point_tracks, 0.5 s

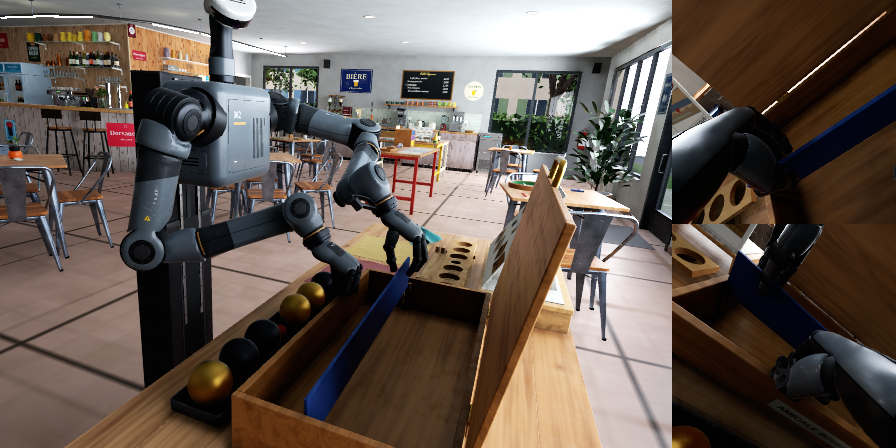R 16 166 960, -3 96 28, 92 14 -38, 0, tips 37 65 102, 25 44 64, 6 40 65, -13 37 60. L 157 102 999, -6 96 26, -92 -15 37, 22, tips 17 -27 124, 25 -66 125, 6 -65 124, -14 -66 121. Base. Camera 495, 6 -96 -26
0: (344.4, 246.3, 0.927)
1: (338.1, 295.7, 0.963)
2: (346.3, 297.5, 0.956)
3: (0.037, 0.065, 0.102)
4: (0.025, 0.044, 0.064)
5: (0.006, 0.040, 0.065)
6: (-0.013, 0.037, 0.060)
10: (406.7, 217.2, 0.967)
11: (393.0, 264.9, 1.006)
12: (410.4, 268.3, 0.991)
13: (0.017, -0.027, 0.124)
14: (0.025, -0.066, 0.125)
15: (0.006, -0.065, 0.124)
16: (-0.014, -0.066, 0.121)
base: (0.000, 0.000, 0.000)

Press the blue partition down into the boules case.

0: (344.6, 251.7, 0.931)
1: (337.3, 300.8, 0.966)
2: (345.4, 302.8, 0.958)
3: (0.035, 0.066, 0.101)
4: (0.025, 0.042, 0.064)
5: (0.006, 0.040, 0.064)
6: (-0.013, 0.038, 0.060)
10: (404.1, 218.0, 0.970)
11: (391.0, 265.7, 1.009)
12: (407.4, 268.9, 0.994)
13: (0.017, -0.029, 0.124)
